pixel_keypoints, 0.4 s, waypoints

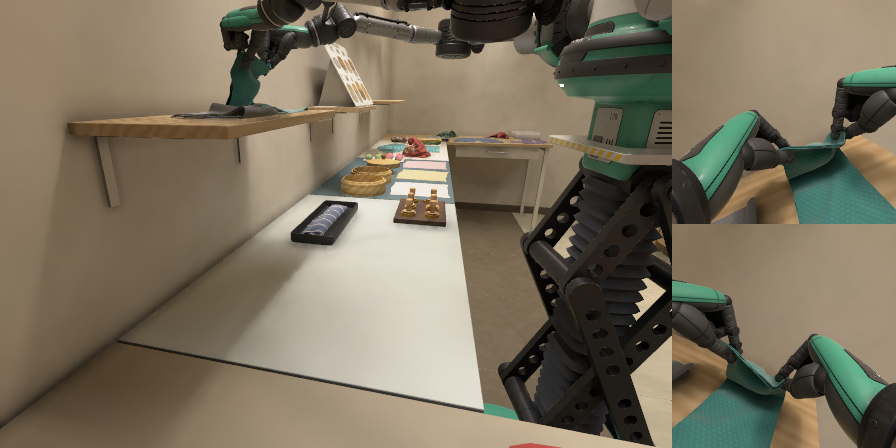R -173 -369 869, -51 86 0, -86 -51 3, 0, tips 4 41 123, 18 44 123, 6 45 63, -10 43 56, -22 42 51. L -197 -345 784, -30 60 74, 84 53 -9, 0, tips 16 -40 126, 18 -54 126, 6 -45 62, -10 -43 56, -22 -41 51. Base. Camera 406, 0 -94 -33

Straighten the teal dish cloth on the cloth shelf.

R466219501444288501436281501t512516496i502492496m500500500r500500500l500500500 L433194501428283501420276501t501483495i501515495m500501501r499500501l501500501 B500500500
